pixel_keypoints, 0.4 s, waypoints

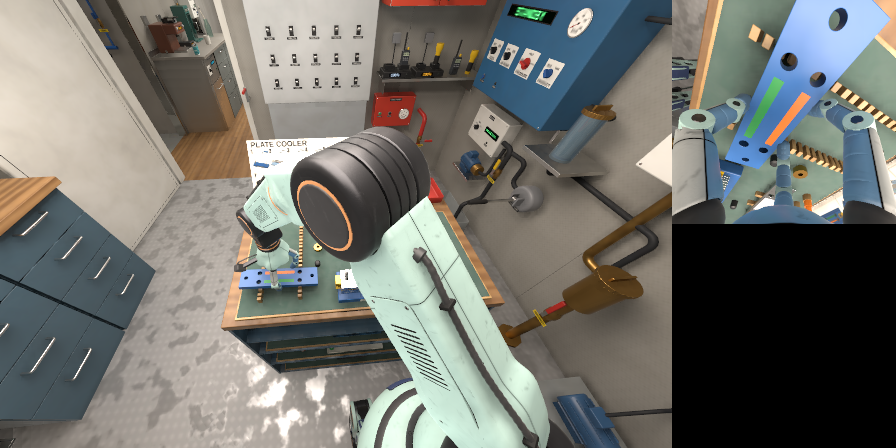R -173 150 692, 0 66 75, -9 -75 66, 68, tips 0 -48 148, 30 19 147, -37 20 147. Base. Head -5 49. Camera 680, 0 -66 -75

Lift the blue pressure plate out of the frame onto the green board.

R435537500442586507444554493t500527494i491480494m502490499 B500500500
